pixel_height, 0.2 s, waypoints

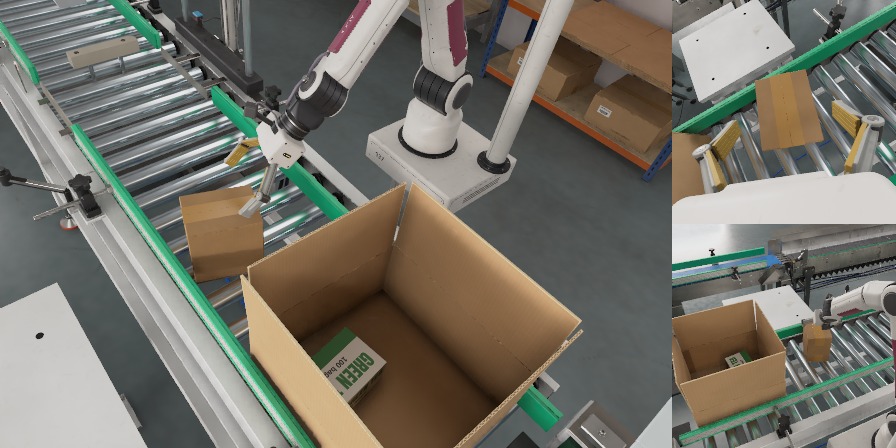R -144 777 783, -61 77 -20, -32 0 95, 144. Camera 1001, 6 74 67, 100 -9 0

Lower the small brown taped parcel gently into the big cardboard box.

R233189219499500500500
